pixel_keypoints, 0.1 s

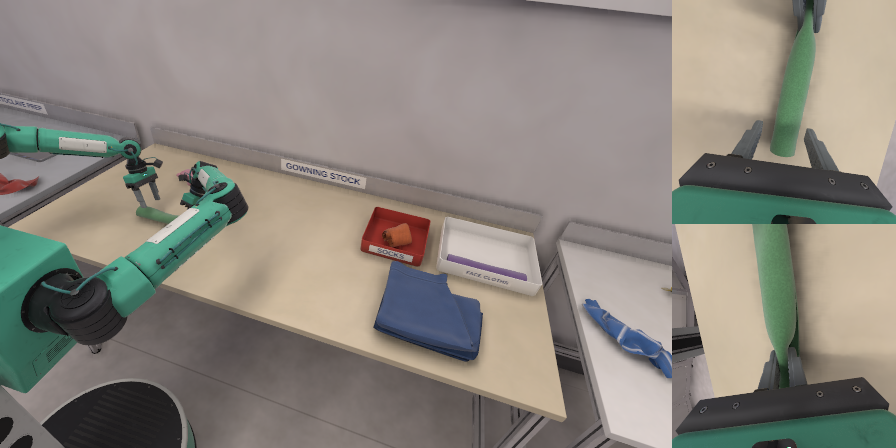R -561 -7 1346, -42 87 27, 23 -19 96, 13. L -718 -89 1369, 12 88 45, -29 47 -83, 62. Base. Camera 901, 7 -78 -62

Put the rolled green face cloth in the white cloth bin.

R364454508351496505354496497 L300422491307472502322456498
